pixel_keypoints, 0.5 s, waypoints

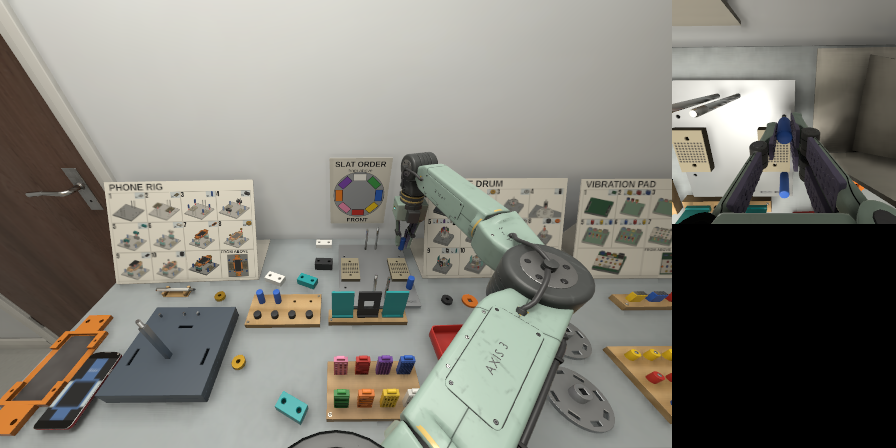R 211 52 735, 0 81 59, 100 0 -1, 16. Base. Head 0 36. Camera 558, 0 -81 -59

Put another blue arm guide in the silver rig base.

R570489525559534524568534524 B500500500 E500500
